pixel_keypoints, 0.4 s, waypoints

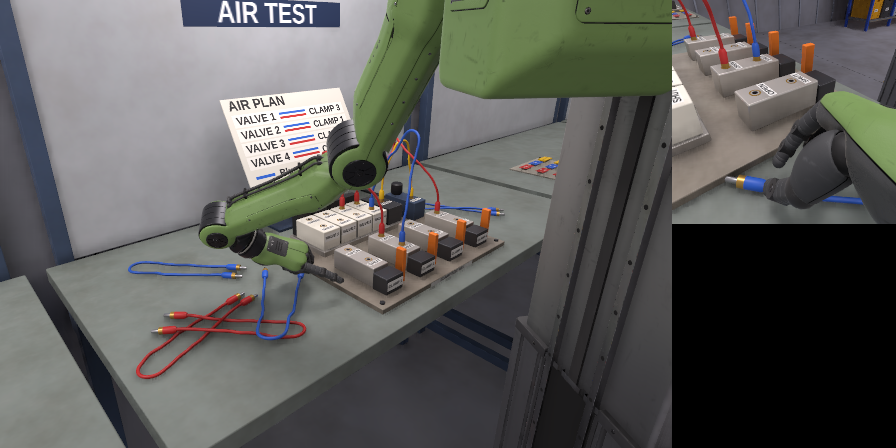R -82 99 980, 13 56 82, 99 1 -16, 0, tips 19 34 125, 21 62 125, 6 33 91, -17 145 97. Base. Camera 1361, 0 -92 -39

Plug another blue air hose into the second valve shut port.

R447536514457580511466580510t500500500i500500500m500500500r500500500 B500500500
